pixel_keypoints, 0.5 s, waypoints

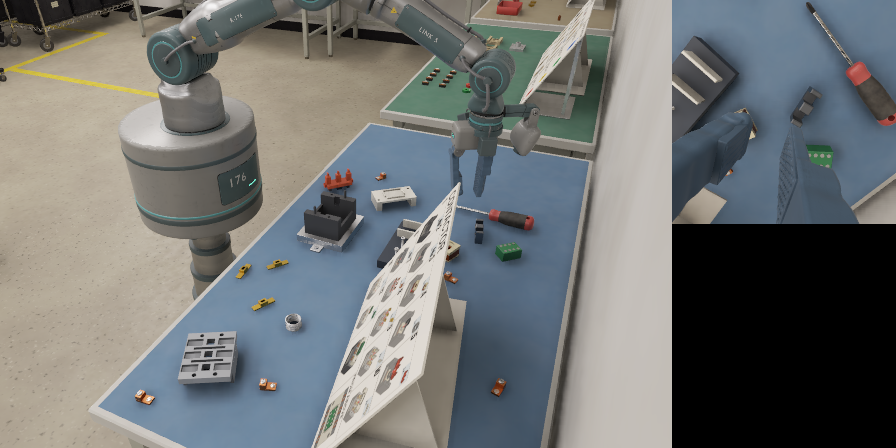R 293 -74 1140, 2 82 57, 100 -3 2, 28. Base. Camera 732, -2 -82 -57

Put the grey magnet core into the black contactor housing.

R653421554635490555657494546
